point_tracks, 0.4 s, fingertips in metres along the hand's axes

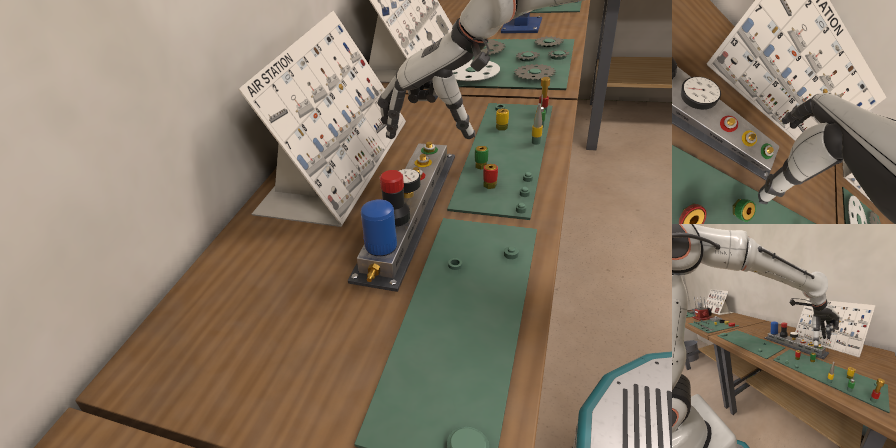R 184 -190 1108, 19 69 70, -92 -11 37, 134, tips 21 -11 176, 34 143 179, 9 145 178, -14 57 93, -30 55 85. Base. Camera 598, -13 -80 -58
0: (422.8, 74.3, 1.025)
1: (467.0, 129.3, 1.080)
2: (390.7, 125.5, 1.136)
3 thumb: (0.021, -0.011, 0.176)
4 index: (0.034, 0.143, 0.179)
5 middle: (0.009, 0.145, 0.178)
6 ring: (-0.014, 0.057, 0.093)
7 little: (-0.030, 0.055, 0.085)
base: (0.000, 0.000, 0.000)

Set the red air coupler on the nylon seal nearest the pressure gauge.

0: (437.2, 68.9, 0.999)
1: (473.2, 124.1, 1.064)
2: (407.4, 125.3, 1.098)
3 thumb: (0.021, 0.000, 0.176)
4 index: (0.034, 0.124, 0.178)
5 middle: (0.009, 0.127, 0.178)
6 ring: (-0.014, 0.057, 0.094)
